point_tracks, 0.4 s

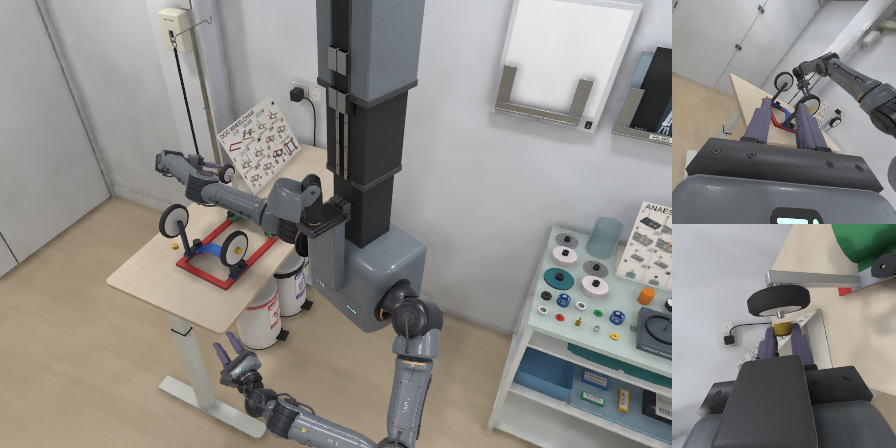R -473 -214 1994, 82 7 57, -25 93 25, 22. L -311 328 1390, -58 -64 51, 75 -67 1, 36. Base. Camera 2228, -1 -75 -66
0: (187.3, 165.6, 1.925)
1: (217.9, 164.4, 1.988)
2: (215.9, 174.6, 1.999)
10: (244.4, 374.6, 1.328)
11: (231.1, 333.9, 1.390)
12: (216.2, 347.2, 1.389)
base: (0.000, 0.000, 0.000)

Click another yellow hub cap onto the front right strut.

0: (189.8, 166.6, 1.921)
1: (219.8, 168.2, 1.987)
2: (218.8, 173.0, 1.992)
